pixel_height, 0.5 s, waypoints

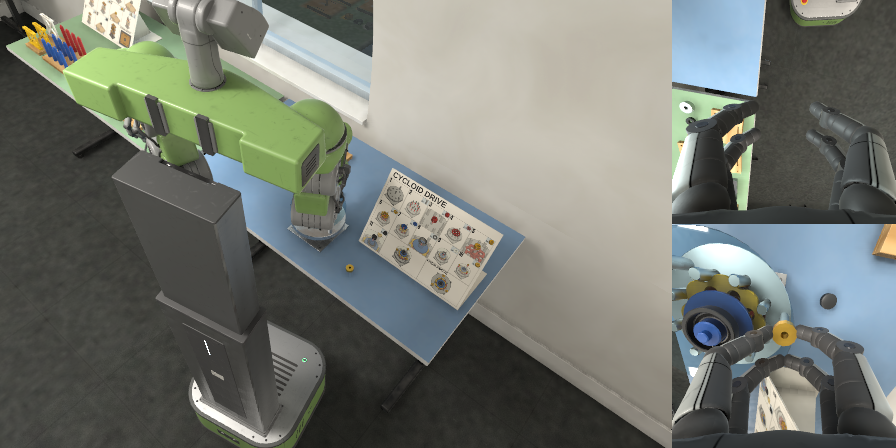R 45 1318 1217, 1 100 0, 49 0 87, 20, tips 19 -17 146, 18 19 146, -18 6 142, -18 -6 142. L -568 1112 1263, 0 100 1, -51 1 -86, 56, tips 19 36 146, 18 -36 146, -18 -36 146, -18 36 146. Base. Camera 1462, 3 78 63, 100 -4 0

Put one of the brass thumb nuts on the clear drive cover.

R335187142500462500502t500499500i500502500m500501500r500499500 L147129350500500500501t500500500i500500500m500500500r500500500 B500500500
